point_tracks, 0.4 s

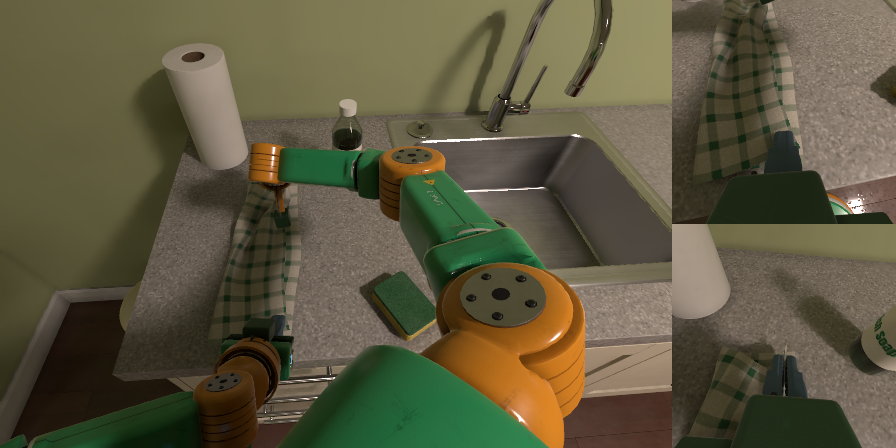R -102 -98 705, -3 -6 100, 100 -3 3, 3. L -91 154 534, 3 -6 100, 100 3 -3, 0. Camera 1443, 0 -62 -78
0: (277.7, 170.5, 0.585)
1: (280.2, 175.8, 0.704)
2: (291.2, 175.5, 0.705)
10: (256.8, 355.9, 0.414)
11: (282.9, 322.0, 0.533)
12: (270.2, 321.4, 0.534)

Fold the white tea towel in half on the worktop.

0: (277.5, 170.5, 0.585)
1: (280.2, 175.8, 0.704)
2: (291.0, 175.5, 0.705)
10: (257.1, 356.3, 0.415)
11: (285.0, 321.8, 0.534)
12: (268.5, 321.1, 0.535)
